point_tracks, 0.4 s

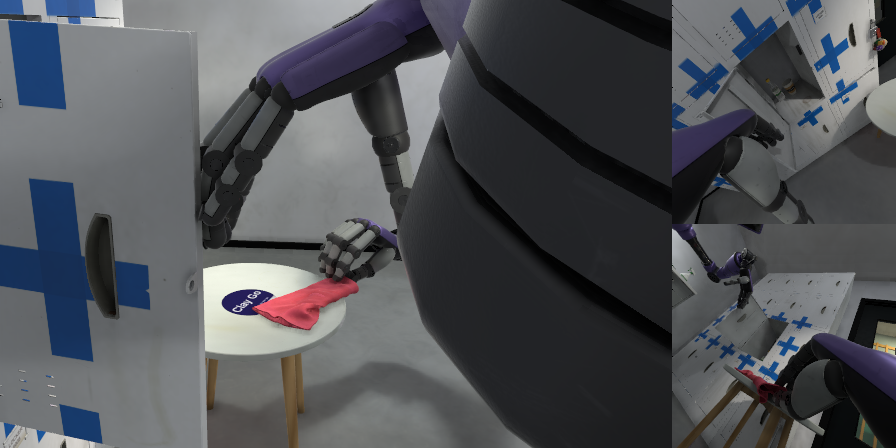R 10 132 1402, -67 61 -42, -29 -74 -60, 0, tips 27 70 216, 36 96 219, 7 94 217, -22 93 213, -49 96 191. L -19 -4 592, -6 94 33, 100 4 6, 168, tips 26 18 216, 37 -182 218, 7 -183 219, -22 -184 213, -49 -181 180. Camera 1010, 6 -94 -33
0: (369.7, 245.8, 1.453)
1: (340.0, 278.3, 1.408)
2: (337.7, 272.8, 1.396)
3: (0.027, 0.070, 0.216)
4: (0.036, 0.096, 0.219)
5: (0.007, 0.094, 0.217)
6: (-0.022, 0.093, 0.213)
7: (-0.049, 0.096, 0.191)
10: (322.3, 104.6, 0.552)
11: (404.4, 222.2, 0.598)
12: (227.4, 215.6, 0.586)
13: (0.026, 0.018, 0.216)
14: (0.037, -0.182, 0.218)
15: (0.007, -0.183, 0.219)
16: (-0.022, -0.184, 0.213)
17: (-0.049, -0.181, 0.180)

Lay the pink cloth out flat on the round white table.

0: (367.5, 230.4, 1.434)
1: (338.9, 264.8, 1.392)
2: (336.4, 259.5, 1.380)
3: (0.028, 0.083, 0.212)
4: (0.036, 0.087, 0.216)
5: (0.007, 0.092, 0.217)
6: (-0.022, 0.092, 0.213)
7: (-0.049, 0.095, 0.191)
10: (322.4, 104.5, 0.552)
11: (404.4, 222.2, 0.598)
12: (227.4, 215.5, 0.586)
